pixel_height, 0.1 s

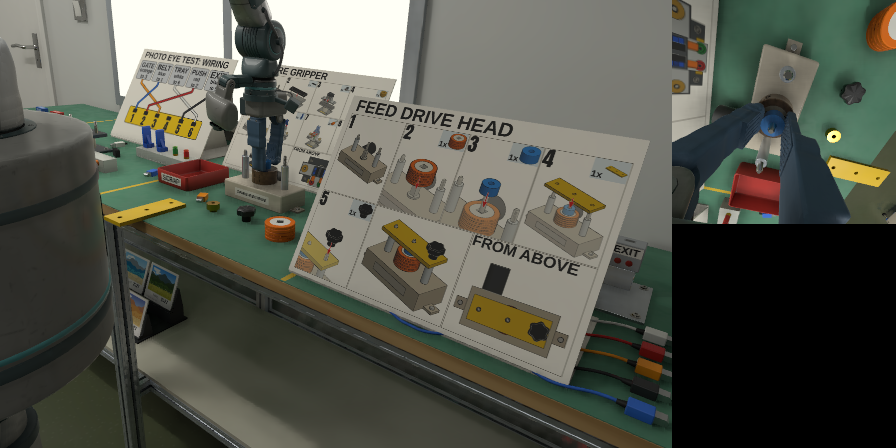R -144 278 1021, 1 100 0, -58 1 -81, 26. Base. Camera 364, 2 37 93, 100 -6 0

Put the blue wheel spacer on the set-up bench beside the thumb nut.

R259162088500500500497 B500500500
